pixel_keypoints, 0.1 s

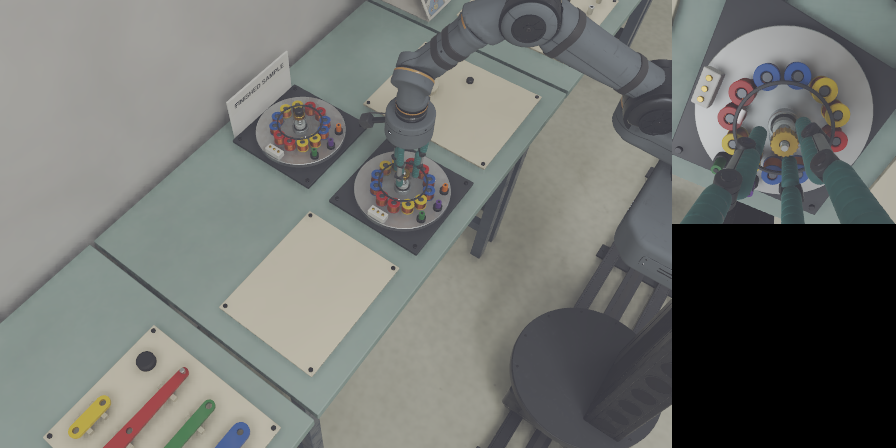R 153 -115 1388, 3 54 84, -55 -69 46, 35. Base. Camera 2035, -2 -55 -84

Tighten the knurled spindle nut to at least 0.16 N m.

R571369500578429503555415497
